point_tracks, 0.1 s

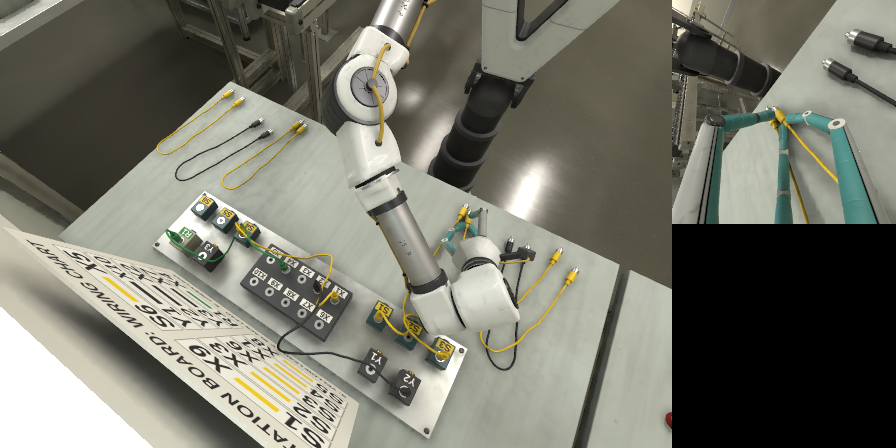R 302 3 750, 26 -39 88, -18 88 44, 14, tips 0 -22 199, 8 4 200, -9 4 201. Base. Camera 688, -2 -46 -89
0: (473.0, 248.1, 0.644)
1: (469.9, 217.6, 0.742)
2: (464.5, 230.8, 0.757)
3: (0.000, -0.022, 0.199)
4: (0.008, 0.004, 0.200)
5: (-0.009, 0.004, 0.201)
base: (0.000, 0.000, 0.000)

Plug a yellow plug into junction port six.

0: (472.9, 248.3, 0.643)
1: (468.8, 220.5, 0.745)
2: (465.6, 228.3, 0.754)
3: (0.000, -0.021, 0.199)
4: (0.002, 0.003, 0.198)
5: (-0.003, 0.006, 0.199)
